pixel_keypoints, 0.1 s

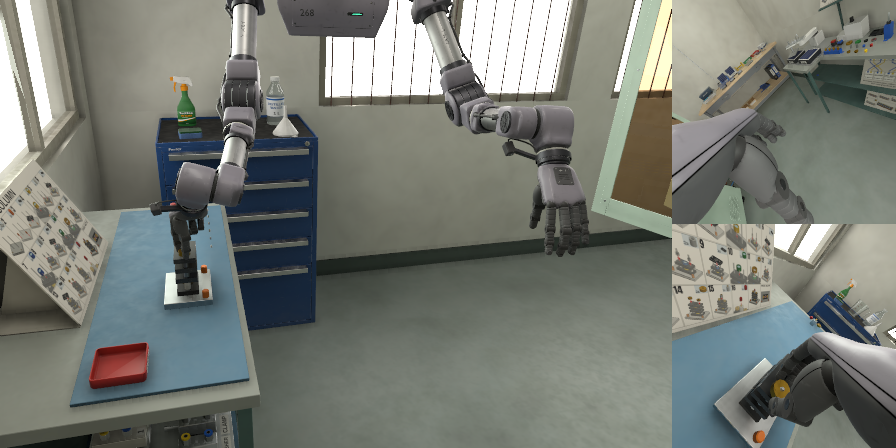R -351 59 1219, -3 91 41, -47 -37 80, 22, tips 16 27 124, 22 65 125, 5 64 124, -12 43 56, -28 40 51. L 408 23 1037, -3 91 41, 0 -41 91, 96, tips 15 12 123, 26 -105 124, 5 -106 125, -16 -106 122, -40 -102 103. Base. Camera 703, 3 -91 -41

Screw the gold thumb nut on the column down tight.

R343465499355541503342532496t500500500i500500500m500501500r500499501l500500500 L717429500 B500500500
